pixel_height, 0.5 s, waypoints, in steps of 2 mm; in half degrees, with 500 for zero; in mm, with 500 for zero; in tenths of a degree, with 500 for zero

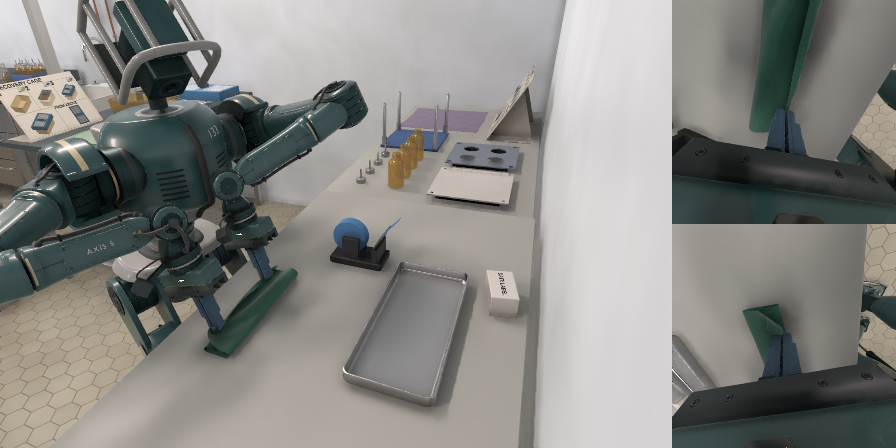R -249 529 618, 27 96 -12, -87 29 39, 1. L -179 530 773, 27 96 -12, -87 29 39, 2. Base. Camera 1440, -2 48 88, 100 5 0

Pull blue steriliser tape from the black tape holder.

R214321455500500500508 L264271455500500500507
